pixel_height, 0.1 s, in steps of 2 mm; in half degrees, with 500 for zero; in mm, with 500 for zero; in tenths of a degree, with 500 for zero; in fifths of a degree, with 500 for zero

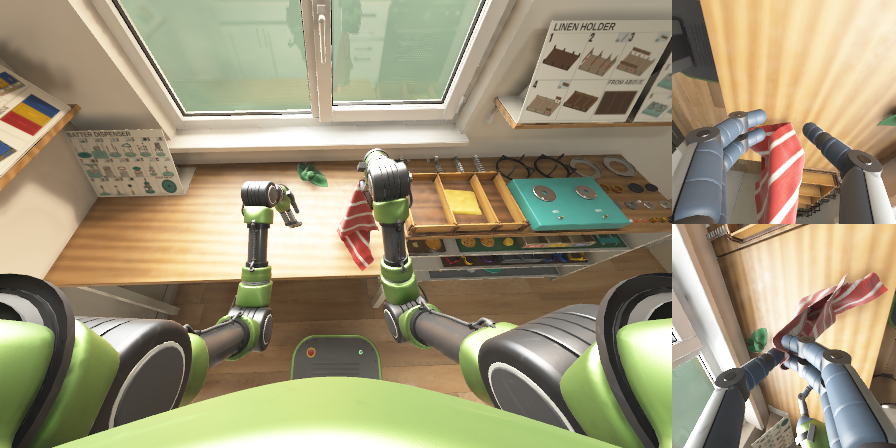R 95 522 480, -7 90 43, -2 43 -90, 0, tips 0 -5 146, 12 6 147, -12 5 147. L -146 690 459, 30 95 0, -9 3 100, 40, tips 0 29 146, 12 -28 146, -12 -28 146. Base. Head 0 58. Camera 1651, 0 85 53, 100 0 0

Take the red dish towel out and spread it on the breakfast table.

R366172578499500500500t500531479i500474485m500475486 L295215483500500499501t500500499i500500500m500501500 B500500500
